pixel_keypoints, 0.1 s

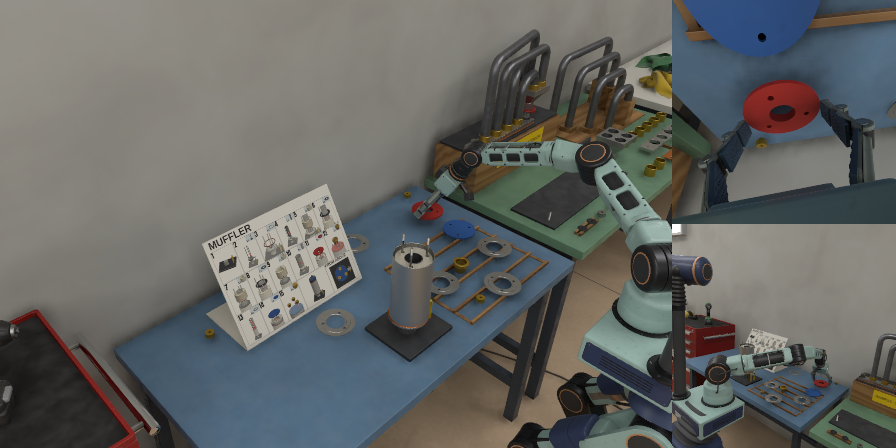R 306 -60 2020, -40 54 74, -59 46 -66, 105. Base. Camera 1144, 0 -82 -57

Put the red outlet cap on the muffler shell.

R610432474597453473581476475 B500500500
